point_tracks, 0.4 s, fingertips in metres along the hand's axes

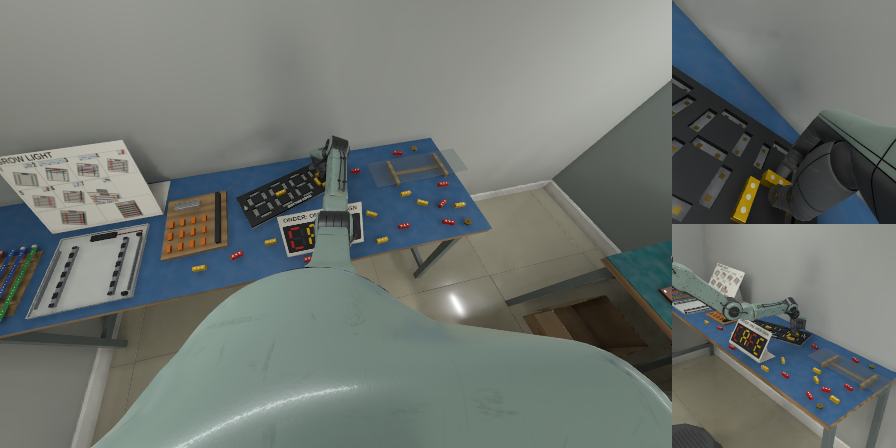R -75 -240 1032, -1 49 87, -48 -77 42, 3, tips 19 40 149, 21 71 150, 8 53 81, -13 50 72. Base. Camera 799, 0 -51 -86
0: (317.2, 150.9, 0.928)
1: (319.7, 172.6, 1.027)
2: (317.5, 169.3, 1.037)
3 thumb: (0.019, 0.040, 0.149)
4 index: (0.021, 0.071, 0.150)
5 middle: (0.008, 0.053, 0.081)
6 ring: (-0.013, 0.050, 0.072)
base: (0.000, 0.000, 0.000)

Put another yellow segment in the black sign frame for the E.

0: (317.2, 150.9, 0.928)
1: (320.1, 173.1, 1.026)
2: (317.2, 168.8, 1.038)
3 thumb: (0.019, 0.034, 0.148)
4 index: (0.020, 0.077, 0.150)
5 middle: (0.008, 0.053, 0.082)
6 ring: (-0.013, 0.049, 0.072)
